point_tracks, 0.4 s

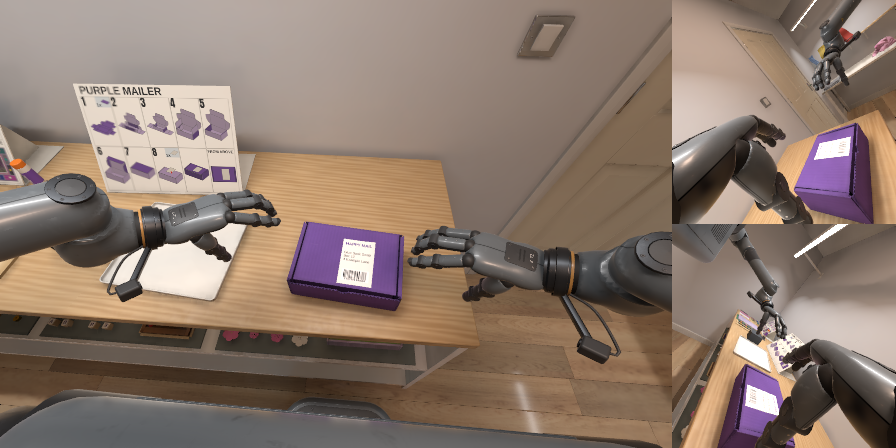R 178 86 473, -45 35 82, -78 -60 -18, 96, tips 17 -13 122, 29 106 123, 6 107 125, -18 107 121. L -161 23 523, 44 32 84, -76 63 16, 96, tips 17 13 122, 29 -106 123, 6 -107 124, -18 -107 121. Base. Camera 1479, 0 -59 -81
0: (513.0, 256.8, 0.375)
1: (467.6, 294.5, 0.484)
2: (417.3, 254.6, 0.463)
3: (0.017, -0.013, 0.122)
4: (0.029, 0.106, 0.123)
5: (0.006, 0.107, 0.125)
6: (-0.018, 0.107, 0.121)
10: (189.8, 212.6, 0.423)
11: (224.7, 255.0, 0.533)
12: (269.9, 215.6, 0.514)
13: (0.017, 0.013, 0.122)
14: (0.029, -0.106, 0.123)
15: (0.006, -0.107, 0.124)
16: (-0.018, -0.107, 0.121)
base: (0.000, 0.000, 0.000)

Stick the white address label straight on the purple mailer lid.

0: (558.8, 264.7, 0.343)
1: (495.6, 300.5, 0.453)
2: (446.8, 254.2, 0.432)
10: (154.6, 209.9, 0.395)
11: (201.7, 253.7, 0.507)
12: (246.0, 209.7, 0.486)
